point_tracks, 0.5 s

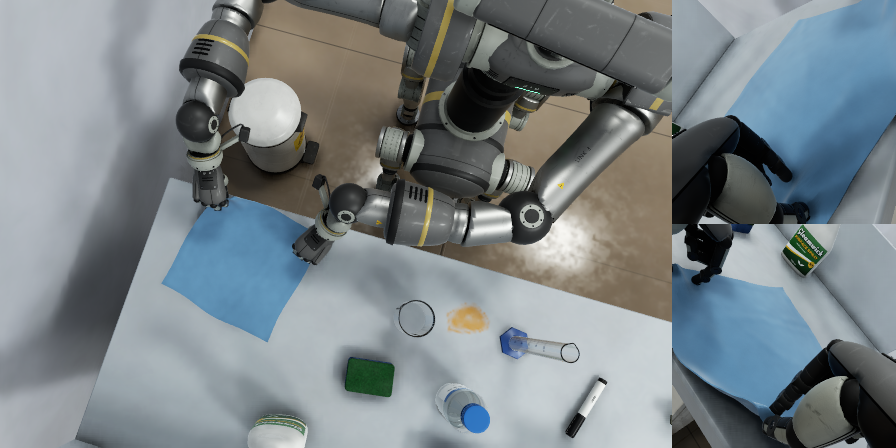R -232 -51 1029, 0 21 98, 4 98 -21, 0, tips 13 31 104, 14 43 105, 5 38 55, -9 35 49, -18 35 45. L -58 46 1054, 0 17 99, 75 -65 12, 11, tips 13 -23 104, 12 -56 105, 5 -37 63, -8 -34 56, -18 -33 49. Camera 1059, 0 -17 -99
0: (210.1, 181.7, 0.912)
1: (224.3, 194.0, 1.031)
2: (224.1, 203.2, 1.027)
3: (0.013, 0.031, 0.104)
4: (0.014, 0.043, 0.105)
5: (0.005, 0.038, 0.055)
6: (-0.009, 0.035, 0.049)
7: (-0.018, 0.035, 0.045)
10: (305.0, 236.7, 0.936)
11: (313.5, 240.0, 1.056)
12: (302.6, 249.5, 1.052)
13: (0.013, -0.023, 0.104)
14: (0.012, -0.056, 0.105)
15: (0.005, -0.037, 0.063)
16: (-0.008, -0.034, 0.056)
17: (-0.018, -0.033, 0.049)

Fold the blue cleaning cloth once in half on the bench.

0: (209.8, 182.0, 0.912)
1: (224.1, 194.2, 1.031)
2: (224.0, 203.5, 1.027)
3: (0.013, 0.037, 0.102)
4: (0.015, 0.037, 0.103)
7: (-0.018, 0.035, 0.044)
10: (307.3, 235.2, 0.939)
11: (314.0, 240.2, 1.058)
12: (306.6, 246.6, 1.056)
13: (0.013, -0.029, 0.104)
14: (0.014, -0.049, 0.105)
16: (-0.008, -0.034, 0.055)
